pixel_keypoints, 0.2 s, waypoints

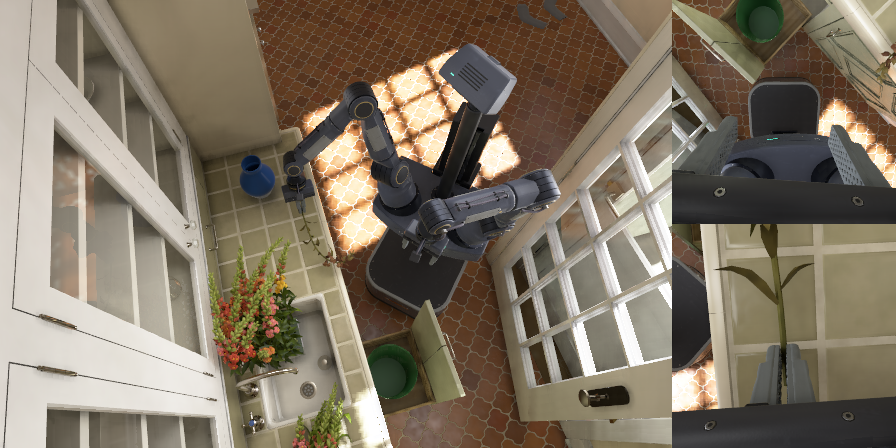R -130 -56 1609, 7 67 74, -96 25 -14, 5. L 243 83 1246, -1 45 89, -82 -51 25, 80. Camera 2443, -4 -43 -90

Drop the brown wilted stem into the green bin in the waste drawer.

R470446493474482488471485488 L595526538575542530593562537
